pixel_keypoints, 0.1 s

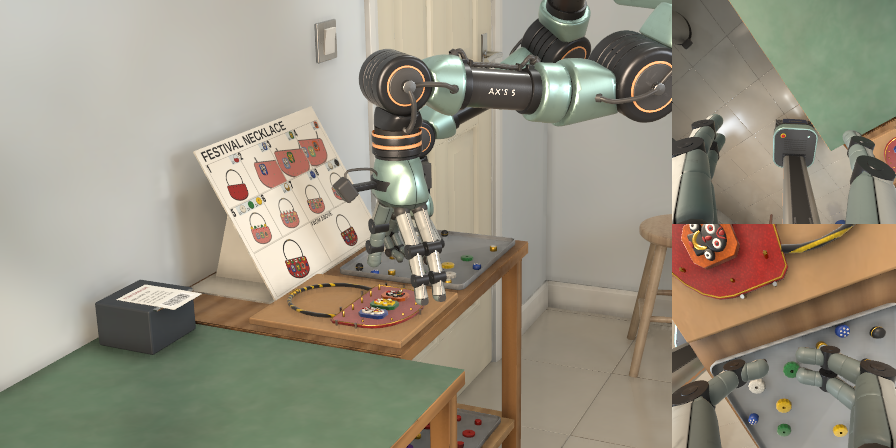R 138 70 2030, 4 96 29, -72 -18 67, 26, tips 0 -23 129, 12 19 130, -12 19 130. L 79 59 1363, 5 96 29, -41 -25 88, 126, tips 0 75 145, 12 -74 147, -12 -74 147. Base. Camera 699, -4 -96 -29

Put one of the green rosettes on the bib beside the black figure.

R580462514589560514574553513t500501500i500500500m500500500 L561430500 B500500500
